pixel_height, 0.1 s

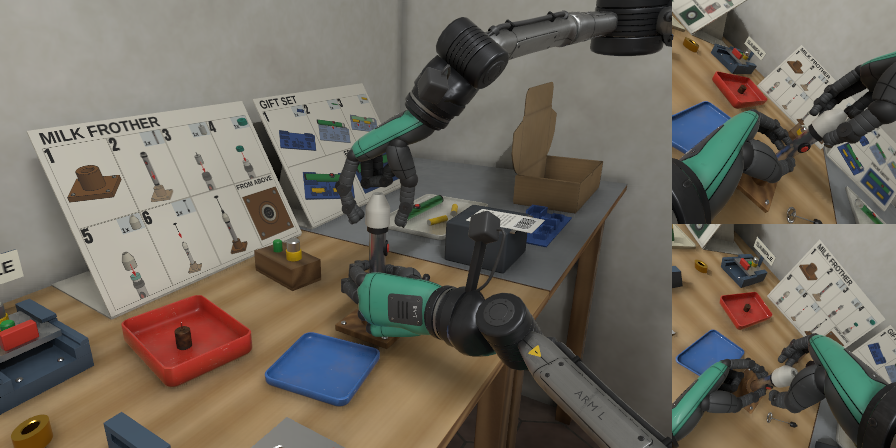R 49 214 630, 0 100 0, -92 0 40, 45, tips 15 17 125, 24 77 125, 6 77 126, -10 41 65, -21 40 59. L 49 294 626, -6 18 98, 100 0 6, 17, tips 15 -31 124, 23 -63 125, 6 -63 125, -10 -42 56, -22 -41 51. Base. Camera 383, -1 34 94, 100 2 0

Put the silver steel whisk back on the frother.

R377209173500500500499t500500500i499501500m500500500r500500500l500500500 L377270089500500500485t502479493i499509497m500510495r500500500l501500500
